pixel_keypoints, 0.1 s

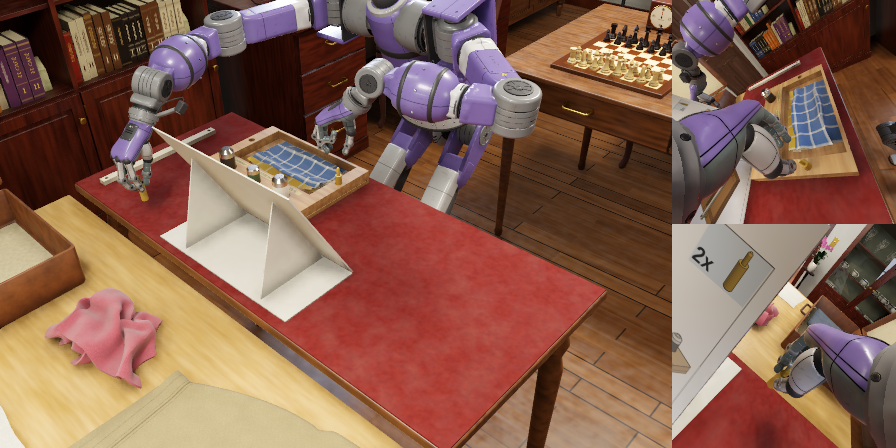R -437 -91 1554, 5 81 58, -55 51 -66, 8, tips 15 34 124, 24 55 126, 6 58 126, -10 42 57. L 2 -175 1602, 5 81 59, 91 20 -35, 28, tips 15 -25 124, 23 -68 125, 7 -68 125, -10 -40 66. Base. Camera 935, -5 -81 -59

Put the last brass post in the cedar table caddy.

R292358493307426492301432495t500509497i498495498m500495497r500501499 L497315500508388501491383499t500501500i500501500m500500500r500499499
